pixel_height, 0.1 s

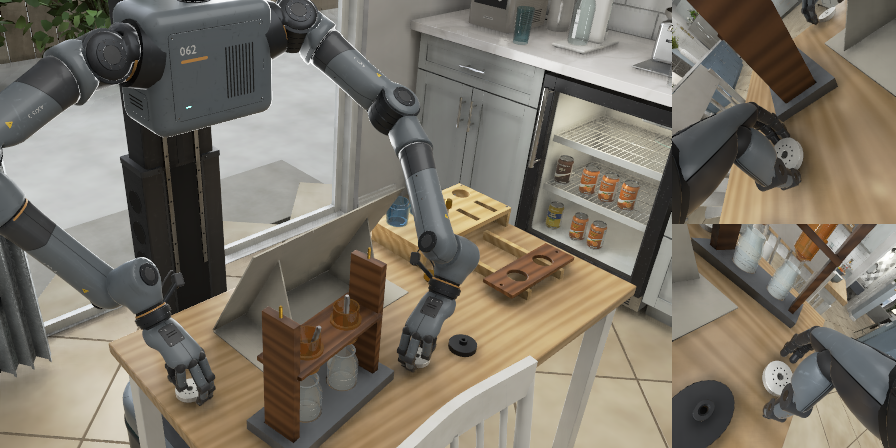R -247 910 938, 0 100 -1, 77 0 -64, 75, tips 17 1 123, 28 92 125, 6 92 125, -13 40 67. L 194 918 1044, 0 100 0, 55 0 83, 48, tips 17 -13 124, 26 -76 125, 6 -79 125, -13 -40 66. Base. Camera 937, 2 51 86, 100 -3 0

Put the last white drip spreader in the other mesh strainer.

R188385021500500500501t500500500i500500500r500500500 L415353020500500500483t501484498i500505499m500507498r500500498 B500500500
